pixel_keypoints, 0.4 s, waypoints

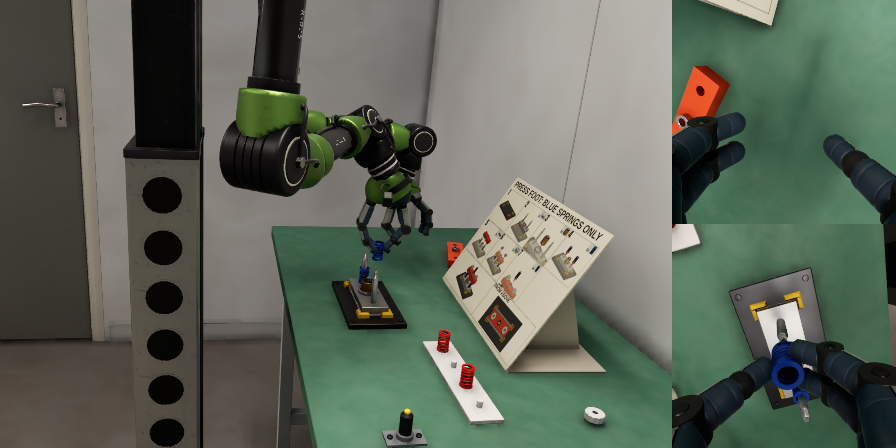R 88 41 1229, -12 95 30, -99 -12 -3, 11, tips 0 -15 145, 12 12 146, -12 14 146. L 185 24 1523, 25 89 38, -91 35 -22, 56, tips 0 37 146, 12 -36 147, -12 -36 147. Base. Camera 1366, 7 -95 -30

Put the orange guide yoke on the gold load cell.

R551443501547529501538528501t500510497i500492497m500492497 L592444523586520504592502540t500500500i500500500m500499500 B500500500
